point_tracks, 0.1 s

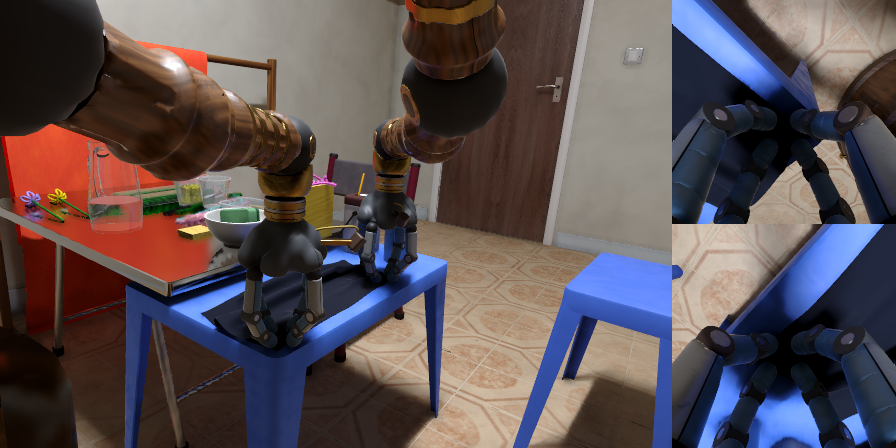R 101 104 960, -5 97 25, -79 -19 58, 26, tips 0 -22 179, 24 0 178, 0 24 178, -24 0 178. L -83 164 686, -5 97 25, 80 19 -57, 26, tips 0 22 179, 24 0 178, 0 -23 178, -24 0 178. Camera 805, 5 -97 -25
0: (386.1, 217.1, 0.931)
1: (391.1, 273.7, 0.947)
2: (372.7, 268.3, 0.974)
3: (0.000, -0.022, 0.179)
4: (0.024, 0.000, 0.178)
5: (0.000, 0.024, 0.178)
6: (-0.024, 0.000, 0.178)
10: (282.7, 255.6, 0.656)
11: (292.1, 334.3, 0.673)
12: (270.4, 324.5, 0.699)
13: (0.000, 0.022, 0.179)
14: (0.024, 0.000, 0.178)
15: (0.000, -0.023, 0.178)
16: (-0.024, 0.000, 0.178)

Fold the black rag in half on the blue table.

0: (385.9, 218.7, 0.931)
1: (389.4, 274.8, 0.950)
2: (374.2, 270.3, 0.972)
3: (0.000, -0.017, 0.179)
4: (0.020, 0.000, 0.178)
5: (0.000, 0.020, 0.178)
6: (-0.020, 0.000, 0.178)
10: (282.4, 257.0, 0.656)
11: (289.7, 334.8, 0.675)
12: (271.8, 326.7, 0.697)
13: (0.000, 0.017, 0.179)
14: (0.020, 0.000, 0.178)
15: (0.000, -0.019, 0.178)
16: (-0.020, 0.000, 0.178)
